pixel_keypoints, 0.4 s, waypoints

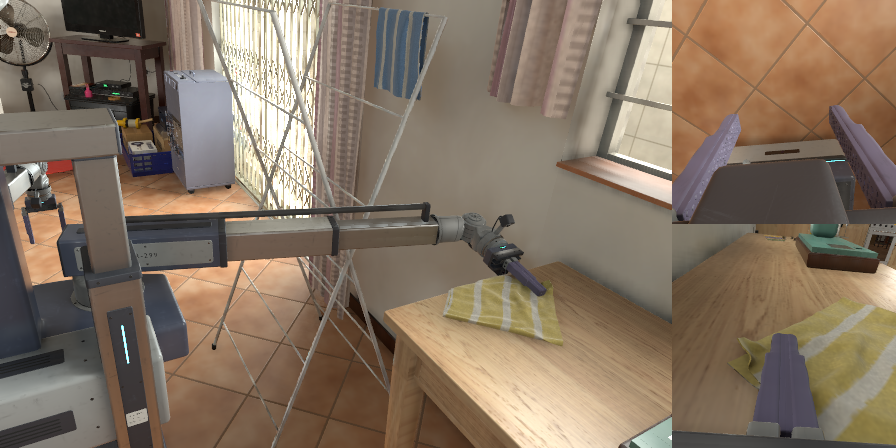R 440 142 1076, 42 56 -72, -90 14 -41, 0. L -910 42 1572, -5 90 43, 88 -16 45, 80. Camera 1343, 5 -90 -43

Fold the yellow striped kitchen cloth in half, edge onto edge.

R663545501703592501697595500 L206466500
